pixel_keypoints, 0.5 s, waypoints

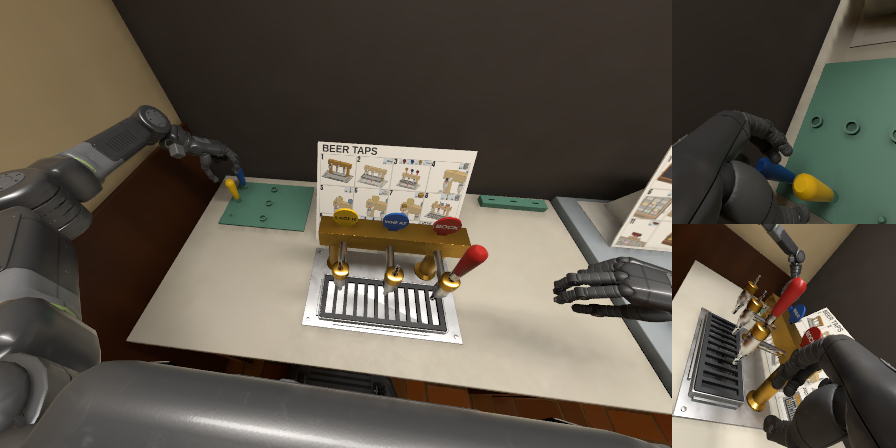R 414 136 392, -36 41 84, -82 -57 -7, 26, tips 15 26 124, 24 67 126, 7 68 126, -10 40 66, -21 39 60. L -358 -162 723, 0 60 80, -75 53 -40, 50, tips 15 -14 125, 23 -79 125, 6 -79 125, -10 -41 66, -22 -40 59. Base. Head 7 52. Camera 619, 0 -60 -80

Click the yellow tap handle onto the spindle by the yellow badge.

R847598500745626500723602499t500499500i500499500m500500500r500500500l500500500 L372375505381431507398419502t500493499i500503500m500503499r500500498l501500499 E499500
